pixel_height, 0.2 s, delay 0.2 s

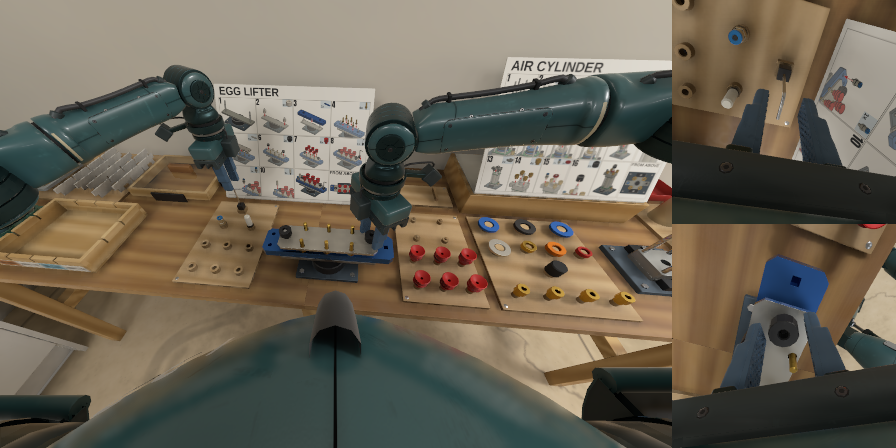R 70 350 278, 0 100 0, 43 0 -90, 36. L -262 349 449, 0 100 0, 7 0 100, 29. Base. Head 0 49. Camera 455, 0 75 66, 100 0 0

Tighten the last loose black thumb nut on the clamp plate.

R370234105500398499500 L230180107
